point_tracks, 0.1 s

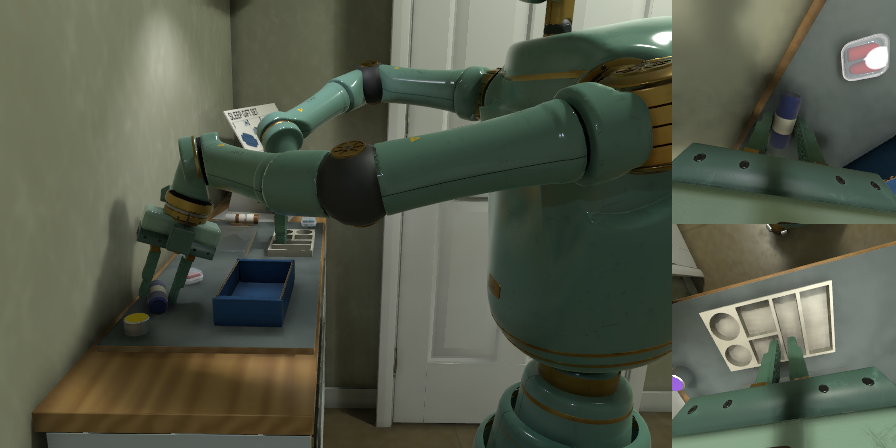R -111 30 1106, -1 96 26, 0 26 -96, 12. L -266 102 816, -35 93 13, 87 28 40, 32. Base. Camera 349, 1 -96 -26
0: (279.5, 179.8, 1.074)
1: (281.1, 235.6, 1.121)
2: (279.6, 240.2, 1.090)
10: (183.3, 216.5, 0.801)
11: (175.2, 294.5, 0.827)
12: (140.3, 286.7, 0.806)
base: (0.000, 0.000, 0.000)

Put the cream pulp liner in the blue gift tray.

0: (279.6, 179.4, 1.074)
1: (281.1, 235.4, 1.120)
2: (279.7, 239.5, 1.092)
10: (183.1, 216.8, 0.801)
11: (173.7, 294.5, 0.826)
12: (141.5, 287.3, 0.807)
base: (0.000, 0.000, -0.001)
